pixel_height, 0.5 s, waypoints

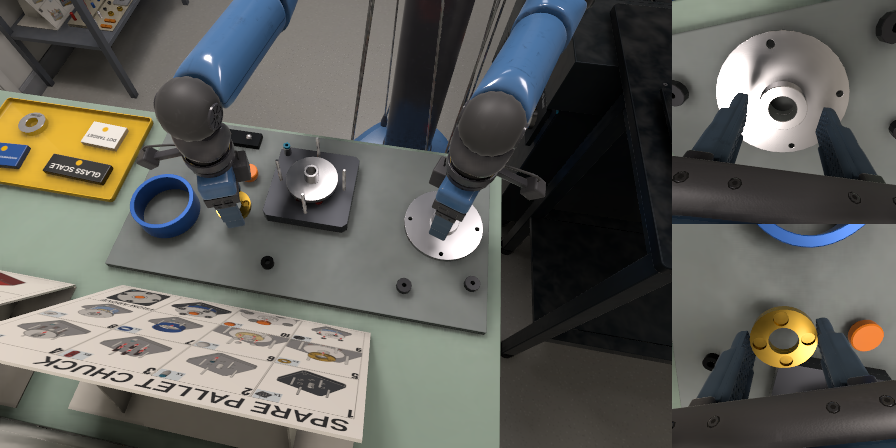R -181 595 347, 0 100 0, -21 0 98, 58. L 179 604 328, 0 100 0, -53 0 -85, 65. Base. Camera 659, -1 89 46, 100 1 0

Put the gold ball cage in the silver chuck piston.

R285159131500526500487 L448213056500500500500 B500500500
